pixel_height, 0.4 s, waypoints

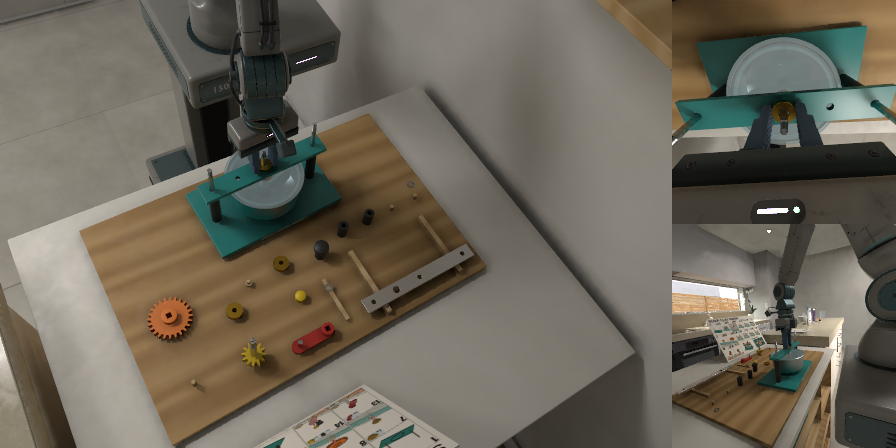R -45 813 583, 0 100 0, -84 0 -55, 27. Base. Camera 954, 9 87 49, 99 -11 0

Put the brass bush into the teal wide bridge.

R263161141500500500515 B500500500
